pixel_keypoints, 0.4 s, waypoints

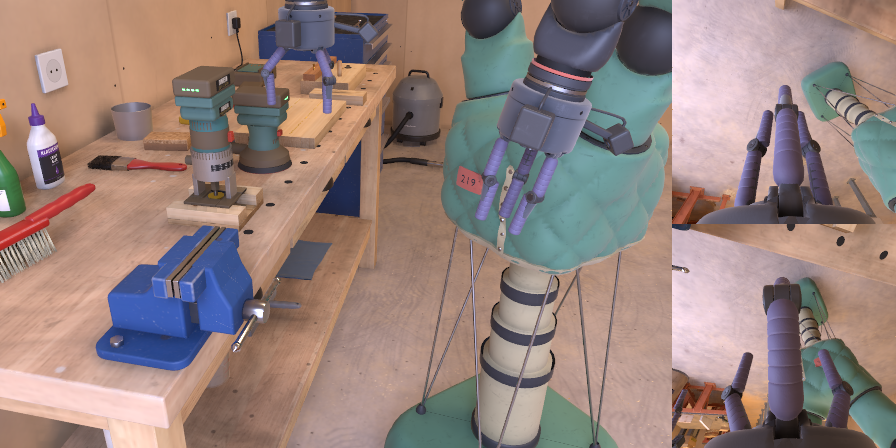R -44 -189 944, 0 89 45, -53 -38 76, 102. L 191 -13 683, -23 86 46, -51 -51 70, 33. Camera 1371, 0 -89 -45

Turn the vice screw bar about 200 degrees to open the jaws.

R470202500 L665449524592551501604576531
